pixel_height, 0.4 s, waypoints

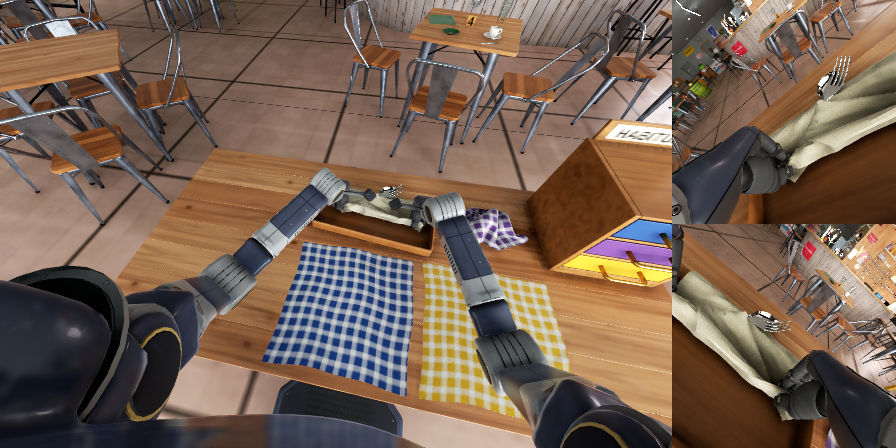R 245 635 459, 0 100 0, 20 0 98, 0, tips 16 41 125, 22 53 126, 4 49 126, -13 46 122, -28 49 110. L 19 632 523, 1 100 1, -21 1 -98, 0, tips 18 -49 123, 24 -61 128, 5 -41 121, -12 -47 122, -27 -49 110. Base. Head 12 54. Camera 661, 0 81 58, 100 0 0

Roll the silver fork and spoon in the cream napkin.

R413221025500500500501t504537481i496478490m501490495r500501500l500500500 L342201029501499500500t502472484i494529488m500501500r500500500l500500500 B500500500 E499500
